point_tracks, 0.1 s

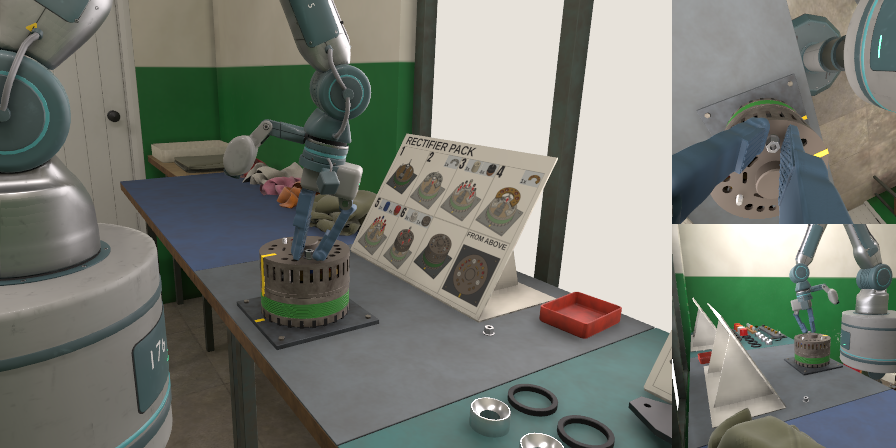R -52 41 825, -23 93 30, -97 -25 5, 17. Camera 399, 0 -96 -27
0: (318.7, 175.8, 0.789)
1: (313.4, 252.7, 0.824)
2: (290.2, 246.5, 0.826)

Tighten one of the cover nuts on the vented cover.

0: (320.0, 175.6, 0.793)
1: (314.5, 252.4, 0.826)
2: (290.9, 247.5, 0.822)
